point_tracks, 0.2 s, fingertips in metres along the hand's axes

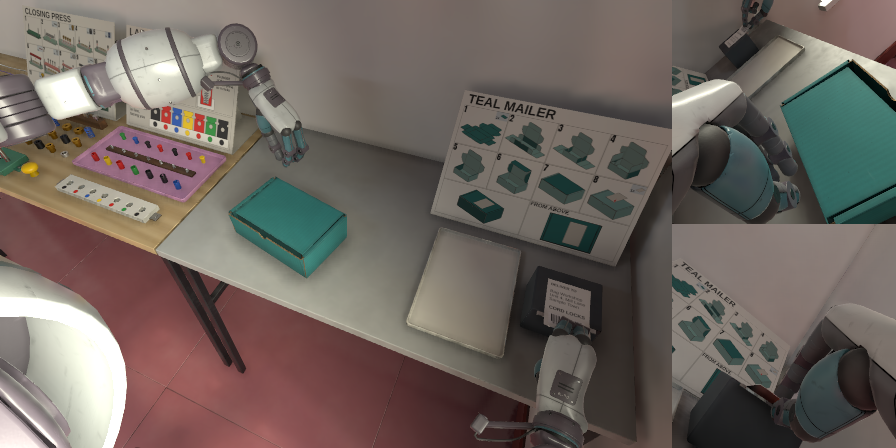R 401 192 704, 51 -21 84, 18 -92 -34, 0, tips 21 52 152, 24 70 154, 9 56 78. L -124 -162 951, 3 67 74, -79 -44 43, 7, tips 21 -44 153, 30 -72 155, 6 -72 154. Base. Camera 1548, -3 -67 -74
0: (560.3, 366.9, 0.604)
1: (560.6, 336.6, 0.707)
2: (564.9, 327.2, 0.701)
3 thumb: (0.021, 0.052, 0.152)
4 index: (0.024, 0.070, 0.154)
5 middle: (0.009, 0.056, 0.078)
10: (275.8, 110.7, 0.862)
11: (278.6, 153.0, 0.956)
12: (287.1, 157.2, 0.945)
13 thumb: (0.021, -0.044, 0.153)
14 index: (0.030, -0.072, 0.155)
15 middle: (0.006, -0.072, 0.154)
base: (0.000, 0.000, 0.000)

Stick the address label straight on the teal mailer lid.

0: (566.9, 365.9, 0.577)
1: (566.0, 334.9, 0.681)
2: (570.6, 324.8, 0.674)
3 thumb: (0.022, 0.060, 0.149)
4 index: (0.026, 0.060, 0.151)
10: (275.5, 110.6, 0.861)
11: (278.5, 152.9, 0.956)
12: (286.9, 157.1, 0.944)
13 thumb: (0.022, -0.044, 0.153)
14 index: (0.030, -0.071, 0.155)
